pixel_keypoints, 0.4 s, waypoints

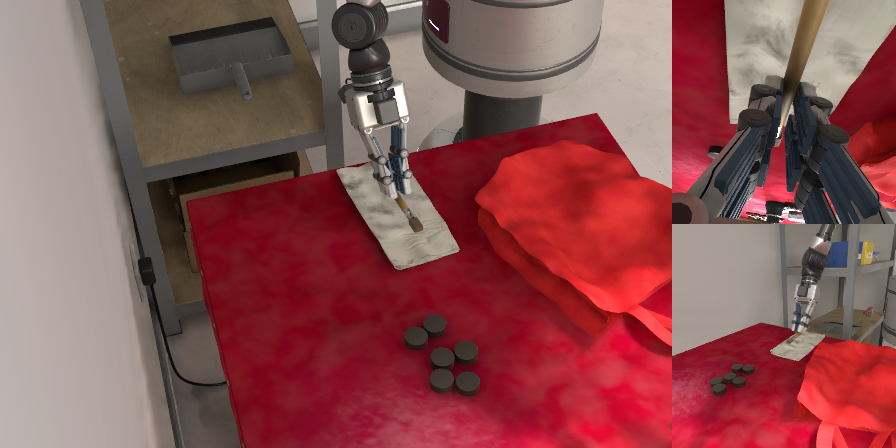R 92 -66 1675, 22 93 31, 93 -29 23, 10. Camera 1233, -4 -69 -72

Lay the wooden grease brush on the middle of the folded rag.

R542327503552438503563432502
